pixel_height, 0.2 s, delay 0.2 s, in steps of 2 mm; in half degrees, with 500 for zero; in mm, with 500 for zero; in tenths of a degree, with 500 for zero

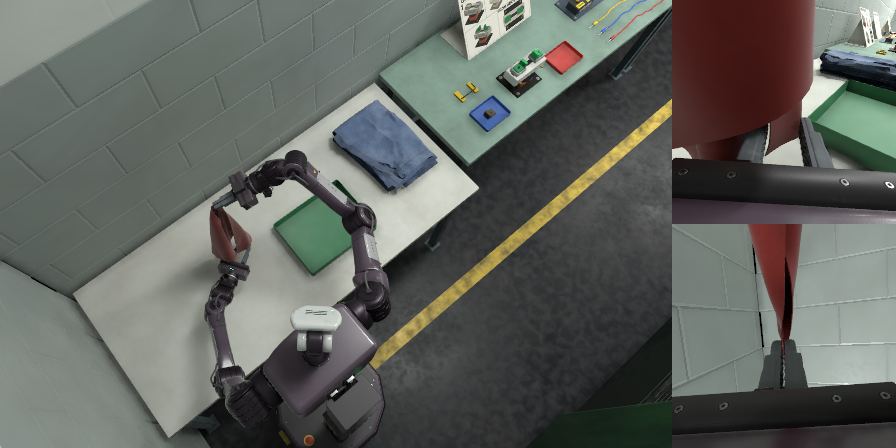R -358 1636 697, -87 30 -39, 41 0 -91, 2. L -338 2061 696, 29 17 94, 96 0 -29, 32. Base. Camera 2206, 1 93 36, 100 -1 0

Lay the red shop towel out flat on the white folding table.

R217204285500500500499 L242248073 B500500500
